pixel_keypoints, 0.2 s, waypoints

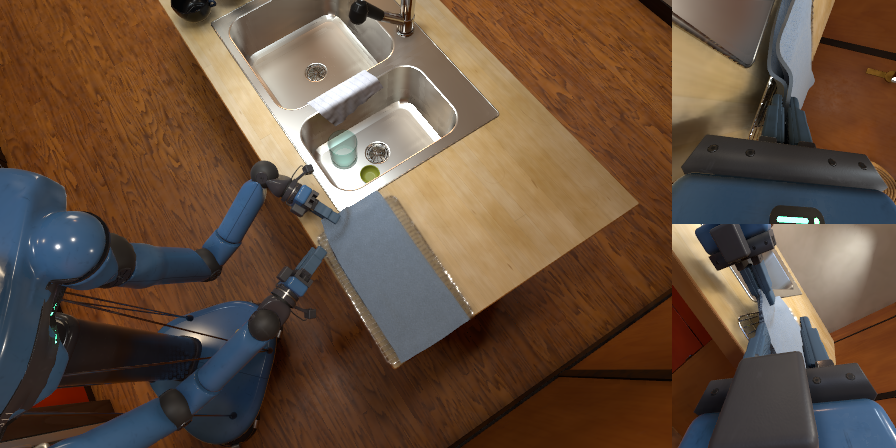R -50 77 1098, 56 -76 34, 39 -13 -91, 42. L -6 -15 1166, 84 53 14, 25 -14 -96, 8. Camera 2061, -8 -33 -94

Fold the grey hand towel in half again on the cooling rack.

R453597499 L462455480500489494498490487
